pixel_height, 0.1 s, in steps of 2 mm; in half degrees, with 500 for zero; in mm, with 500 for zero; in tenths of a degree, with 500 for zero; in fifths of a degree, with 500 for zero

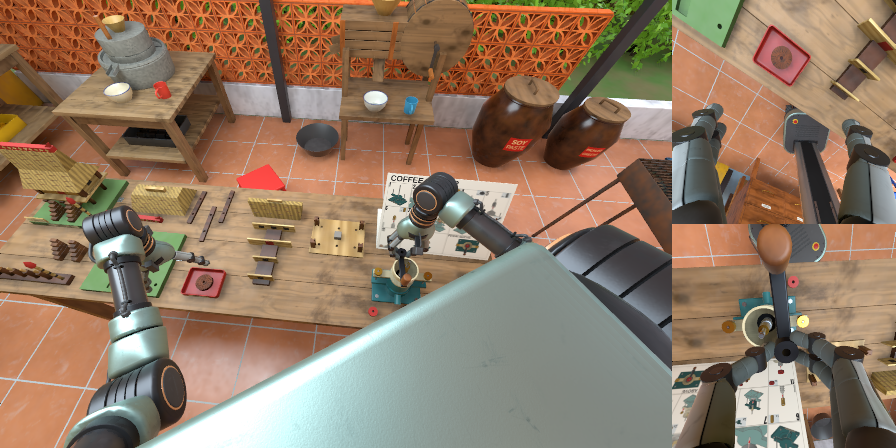R 186 665 328, -9 99 -11, -99 -8 11, 15, tips 0 -16 144, 12 15 146, -12 17 146. L -428 669 269, 0 100 0, 90 0 44, 126, tips 0 75 145, 12 -74 147, -12 -74 147. Base. Head -26 57. Camera 1680, 0 84 54, 100 0 0

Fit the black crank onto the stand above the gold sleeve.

R412254509497499502486t500528485i500478489m500475489 L175272506 B500500500
